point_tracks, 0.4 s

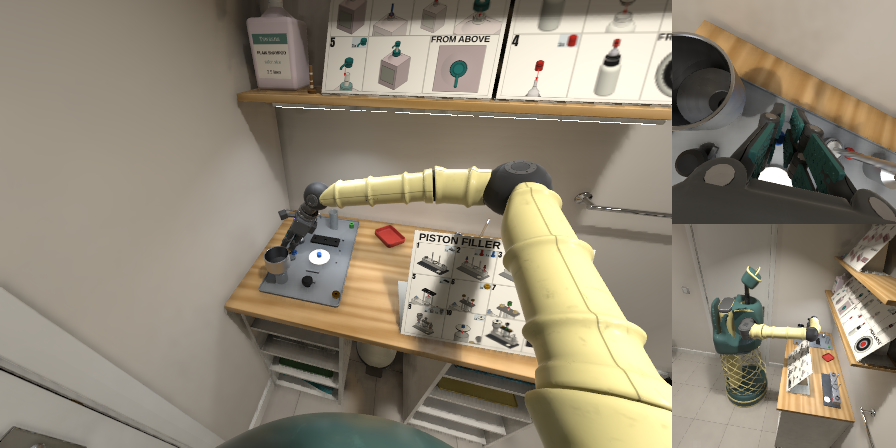R -169 70 813, -49 67 55, 6 -61 79, 10. Base. Camera 642, 0 -79 -61
0: (302.0, 219.8, 0.747)
1: (287.5, 245.2, 0.801)
2: (289.4, 239.5, 0.825)
base: (0.000, 0.000, 0.000)

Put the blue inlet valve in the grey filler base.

0: (334.2, 214.8, 0.741)
1: (318.6, 237.2, 0.812)
2: (320.6, 233.8, 0.827)
